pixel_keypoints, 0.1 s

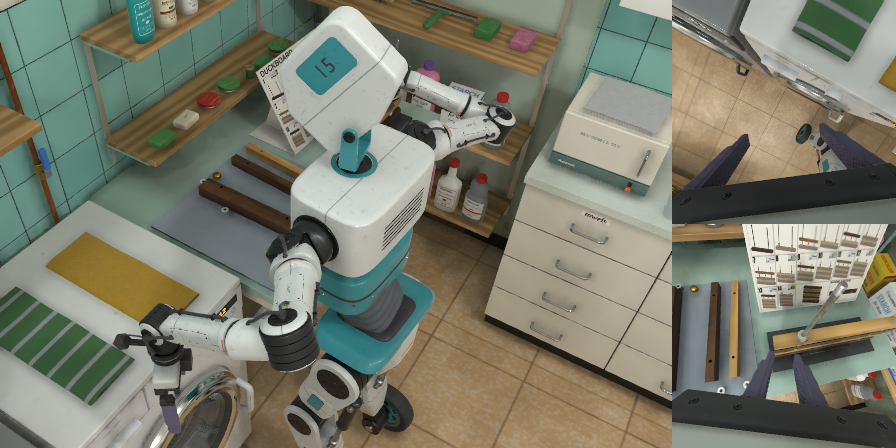R 79 -310 2079, -33 36 87, 77 -43 47, 35. L -338 370 1459, -5 71 70, -9 -70 71, 128. Base. Camera 2254, 5 -71 -71

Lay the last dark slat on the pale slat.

R528326492507365489522353492 L334710500 B500500500
